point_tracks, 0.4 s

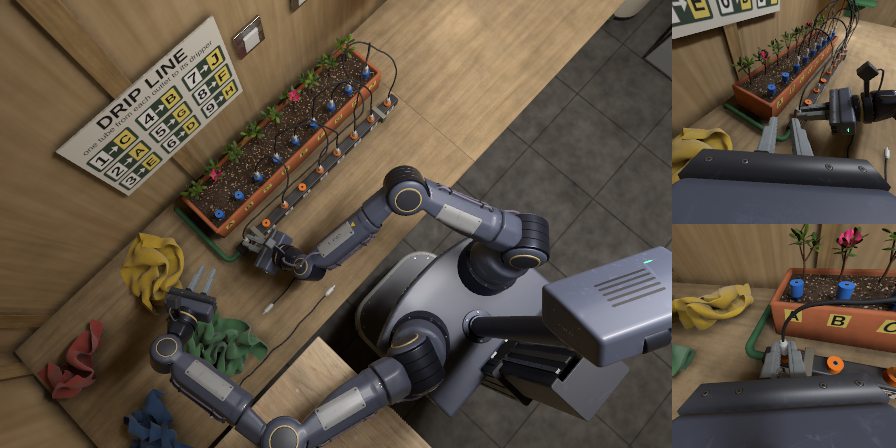R -243 49 1259, -79 -27 55, 44 -88 19, 11. L -324 123 1128, 20 -72 66, 97 23 -4, 19. Base. Camera 1307, 0 -21 -98
0: (279.0, 253.8, 1.193)
1: (245.6, 245.3, 1.256)
2: (250.9, 235.6, 1.262)
10: (185.6, 312.7, 1.048)
11: (213.2, 273.7, 1.127)
12: (198.5, 270.1, 1.129)
base: (0.000, 0.000, 0.000)

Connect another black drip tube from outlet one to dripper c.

0: (278.9, 254.0, 1.199)
1: (247.0, 244.1, 1.265)
2: (250.4, 237.8, 1.269)
10: (185.4, 312.7, 1.049)
11: (213.1, 273.7, 1.127)
12: (198.3, 270.0, 1.129)
